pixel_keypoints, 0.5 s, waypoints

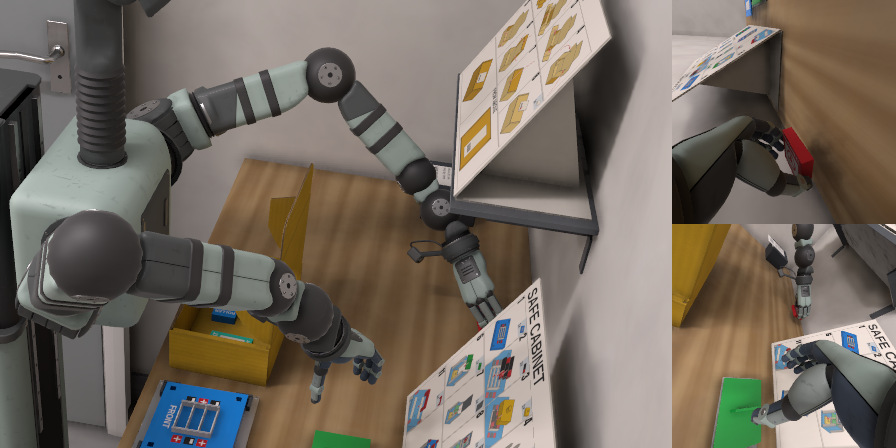R 4 216 1308, -11 83 55, 72 -31 62, 70, tips 12 -2 104, 17 81 105, 3 81 105, -11 81 102. L 264 157 1612, 56 69 45, 1 -55 84, 49, tips 13 -7 105, 18 -70 105, 3 -67 105, -11 -62 102. Base. Camera 1812, 10 -83 -54

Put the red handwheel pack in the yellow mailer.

R511630501476754500526711502t500500500i500501500r500501500 L538461546575520539576547547t501483498i499512499m500506499r500500500 B500500500
